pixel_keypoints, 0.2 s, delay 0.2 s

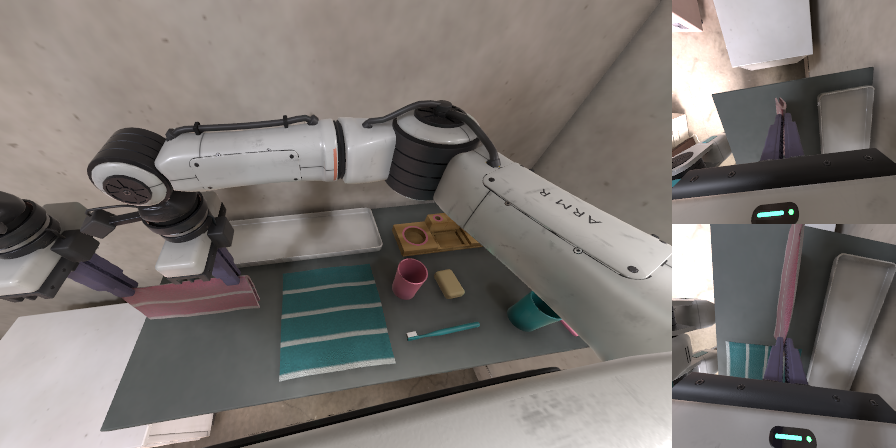R -201 101 433, -1 61 79, -12 -79 61, 5. L -392 119 417, -1 61 79, -13 -79 60, 4. Base. Head -11 49. Camera 546, 0 -66 -75

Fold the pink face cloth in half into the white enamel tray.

R387478640410527640411509633 L269493646319526631317538649 B500500500
